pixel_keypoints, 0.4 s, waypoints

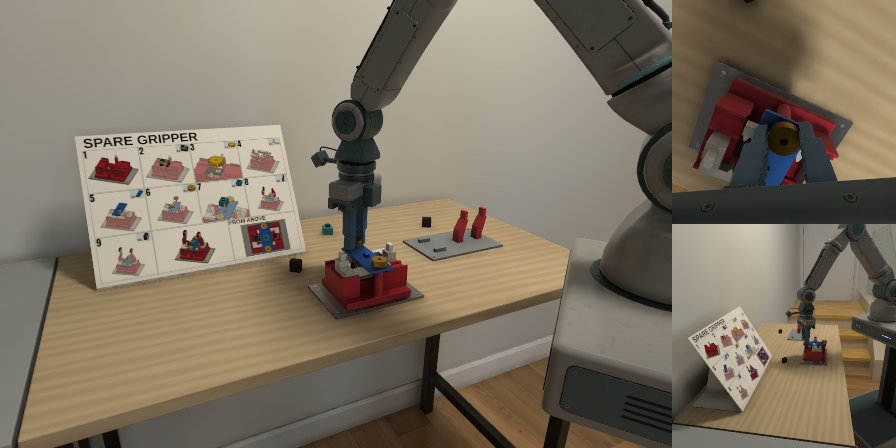R 35 30 861, -1 94 35, 56 -28 78, 25. Base. Camera 415, 1 -94 -34

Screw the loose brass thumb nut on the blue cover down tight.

R519431500511522520522523480
